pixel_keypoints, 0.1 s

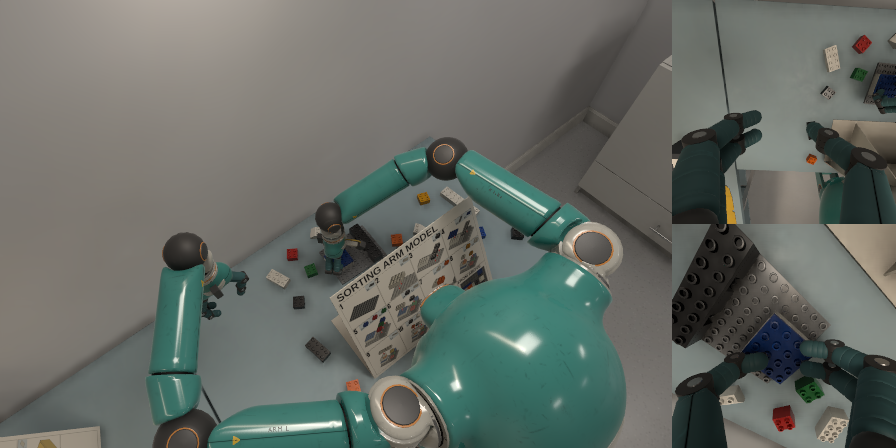R 7 102 1213, 9 50 86, -20 85 -48, 31, tips 0 -24 130, 12 23 131, -12 23 131. L -242 168 939, 9 50 86, 80 -55 24, 49, tips 0 34 145, 12 -32 146, -12 -32 146. Base. Camera 1932, -9 -51 -86

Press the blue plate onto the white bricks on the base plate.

R500522500505539502502565498t500500499i500498500m500498500 L372579502405597502376626501t500500500i500500500m500500500 B500500500
